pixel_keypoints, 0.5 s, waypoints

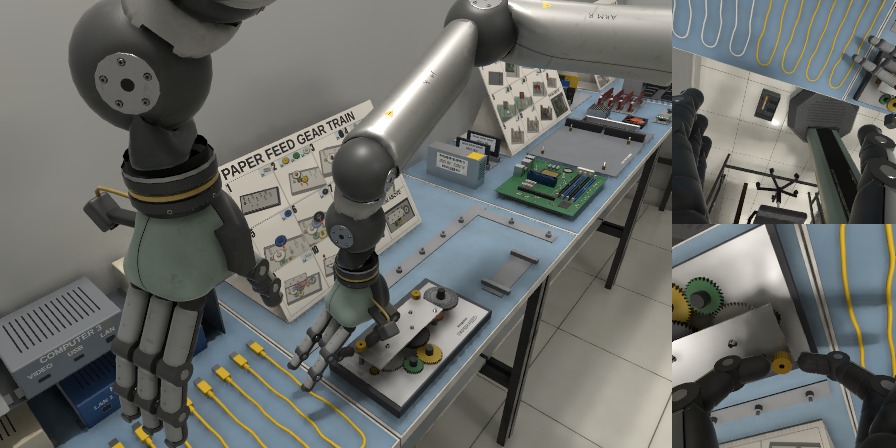R 37 192 744, 5 83 55, -86 32 -40, 21, tips 0 -20 129, 23 101 130, 0 18 131, -23 101 131. L -99 103 409, 5 83 55, 49 -50 71, 126, tips 0 76 145, 23 -74 147, 0 -74 147, -23 -74 147. Base. Camera 1426, -5 -83 -55

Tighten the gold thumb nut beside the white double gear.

R522597501524672510524699491t500500500i500501499m500499500r500502498 L351506501 B500500500
